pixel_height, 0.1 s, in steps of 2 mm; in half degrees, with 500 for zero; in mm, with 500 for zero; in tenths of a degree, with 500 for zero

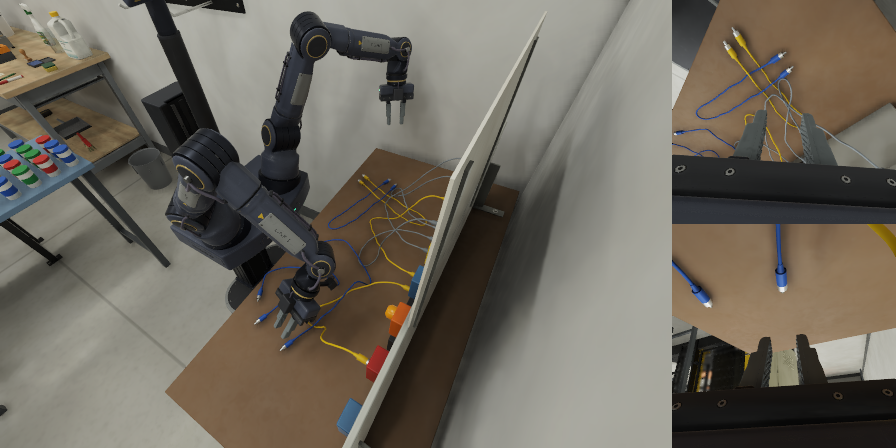R -182 746 300, -49 77 -40, 63 0 -78, 25. L 176 594 990, 1 96 -29, 100 0 3, 34. Base. Camera 1652, -5 76 65, 100 6 0

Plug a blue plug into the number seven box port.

R283333438500501500500 L394120529 B500500500
